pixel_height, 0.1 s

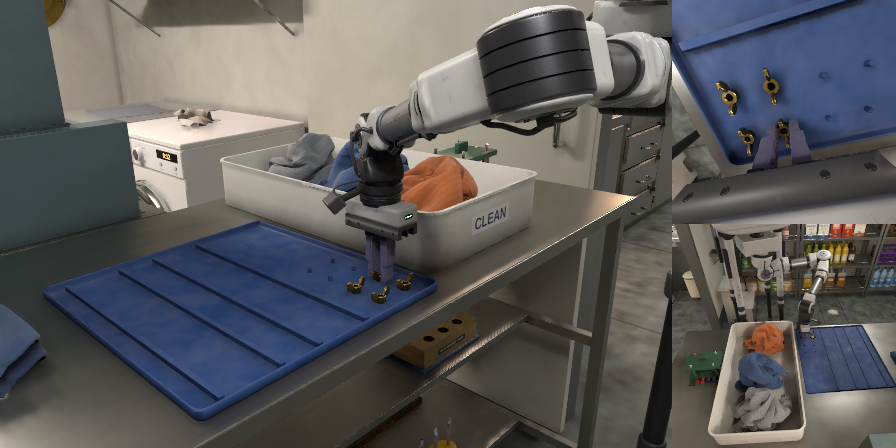R 60 384 857, 0 100 0, -69 0 72, 16. Base. Camera 403, -1 33 94, 100 3 0

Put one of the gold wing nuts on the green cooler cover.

R379251053500500500492 B500500500
